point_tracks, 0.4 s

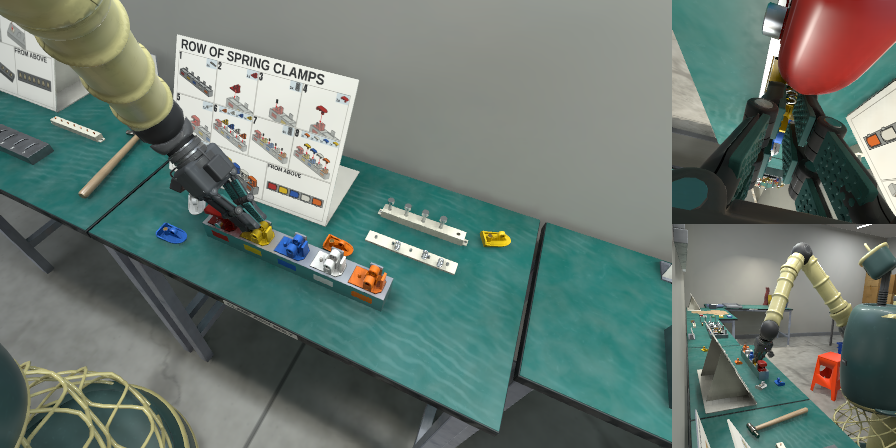R -164 -10 721, 57 71 42, 44 -69 57, 10. Base. Camera 637, 1 -64 -77
0: (202.9, 168.9, 0.671)
1: (243.8, 223.1, 0.712)
2: (252.8, 212.3, 0.730)
base: (0.000, 0.000, 0.000)

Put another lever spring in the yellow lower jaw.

0: (203.3, 170.7, 0.674)
1: (244.6, 223.8, 0.716)
2: (252.4, 214.4, 0.731)
